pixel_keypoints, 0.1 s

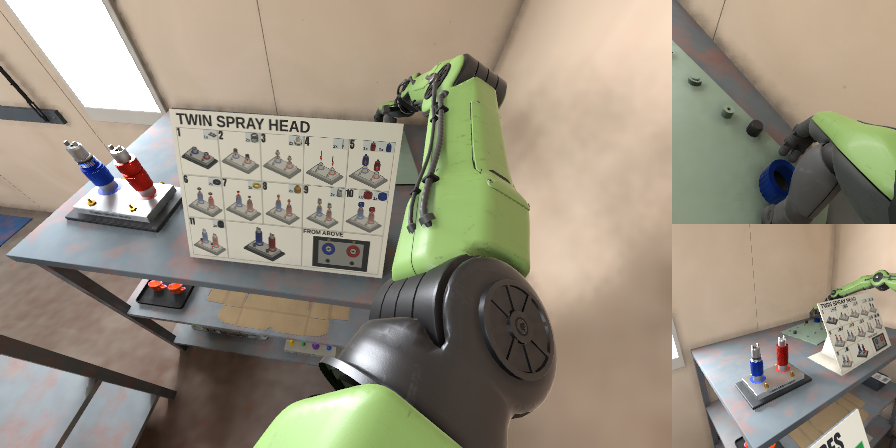R 155 -293 854, -3 56 83, -27 -80 53, 63, tips 15 8 124, 24 86 125, 6 86 125, -10 40 66. Base. Head -52 50. Camera 1334, 0 -64 -77

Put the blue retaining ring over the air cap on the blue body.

R554313500550376503542356497t500506500i500494500m500495500r500500499 B500500500
